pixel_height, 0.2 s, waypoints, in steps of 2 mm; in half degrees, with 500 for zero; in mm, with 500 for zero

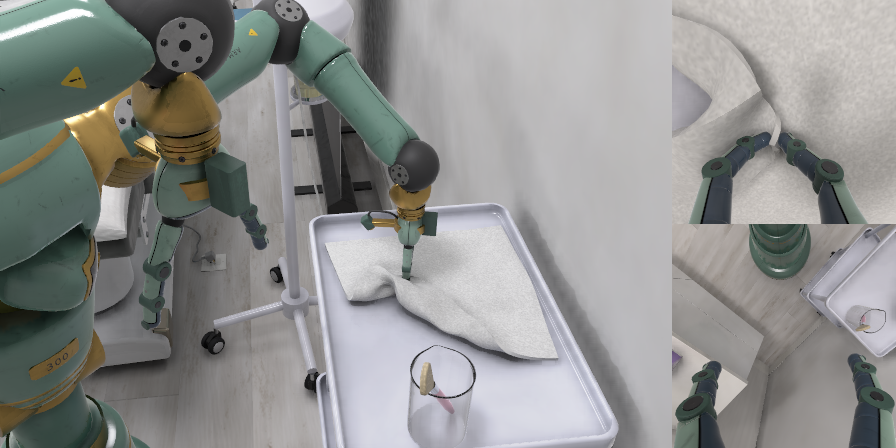R -89 311 359, 0 100 0, 63 0 78, 83, tips 0 -50 96, 0 49 97. L 93 669 775, -1 100 -5, 16 5 99, 3, tips 0 1 98, 0 -13 98. Camera 1535, -1 60 80, 100 1 0

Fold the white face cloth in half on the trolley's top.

R208273612 L406270432500500500497t500490494i500514494
